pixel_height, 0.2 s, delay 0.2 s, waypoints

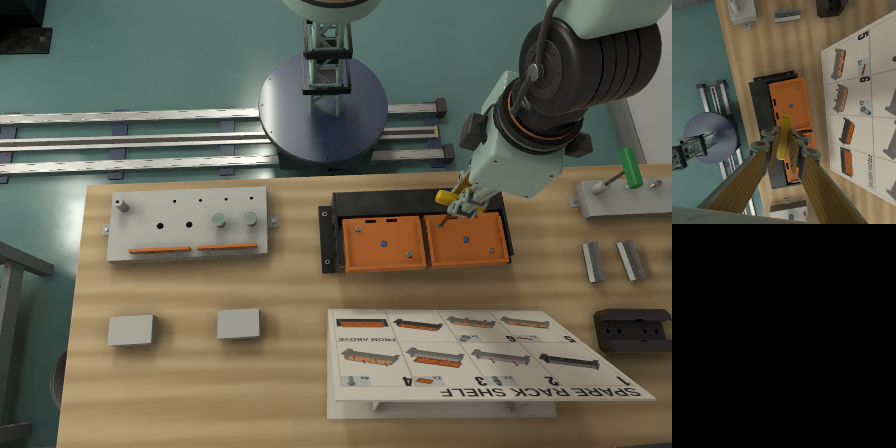R 245 664 272, 0 100 0, -26 0 -97, 17. Base. Camera 871, 6 94 32, 100 -6 0

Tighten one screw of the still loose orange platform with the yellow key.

R461199213500436500483 B500500500
